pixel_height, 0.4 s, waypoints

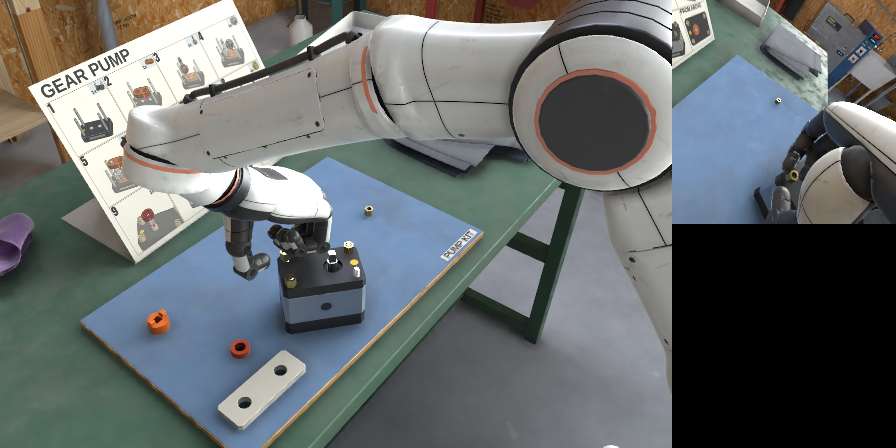R -84 609 645, 0 100 0, 71 0 71, 10, tips 24 45 154, 25 90 157, 9 62 105, -14 57 94, -30 55 84. Base. Camera 708, 0 64 77, 100 0 0

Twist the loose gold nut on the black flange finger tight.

R286267099500500500499t500501500i500498499m500500500r500500500l500500500 B500500500
